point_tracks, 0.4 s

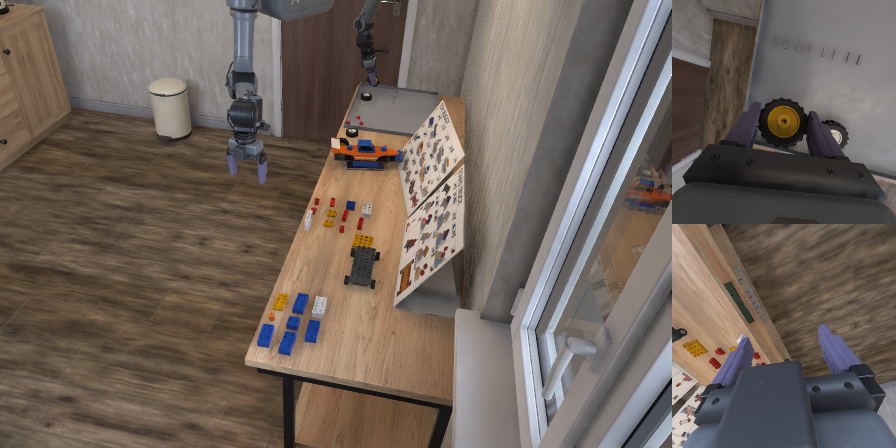R -274 -154 1640, -5 79 62, -92 -28 28, 94. L 194 -730 2655, 27 70 66, -15 71 -69, 63. Base. Camera 1885, 5 -79 -61
0: (244.7, 139.5, 1.566)
1: (262.9, 178.3, 1.624)
2: (231.1, 169.0, 1.656)
10: (368.1, 56.5, 2.576)
11: (372.8, 82.4, 2.626)
12: (374.4, 73.9, 2.683)
base: (0.000, 0.000, 0.000)

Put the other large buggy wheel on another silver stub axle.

0: (244.6, 139.5, 1.566)
1: (262.8, 178.3, 1.623)
2: (231.0, 169.0, 1.656)
10: (377.0, 54.7, 2.543)
11: (372.0, 79.1, 2.621)
12: (379.8, 71.4, 2.656)
